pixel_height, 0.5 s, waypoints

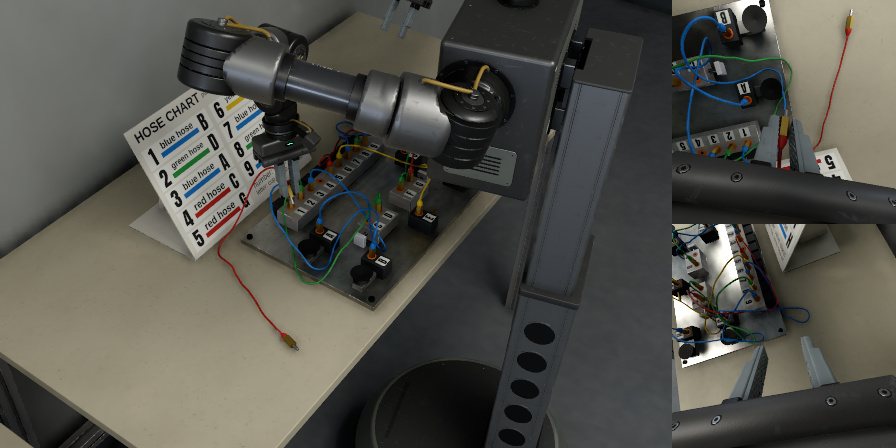R 150 988 1795, -38 82 -44, -75 0 66, 40. L -77 1037 1257, 9 98 -15, -87 0 -50, 13. Base. Camera 1232, 1 67 74, 100 -1 0

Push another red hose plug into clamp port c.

R393028244 L319171199533565507487
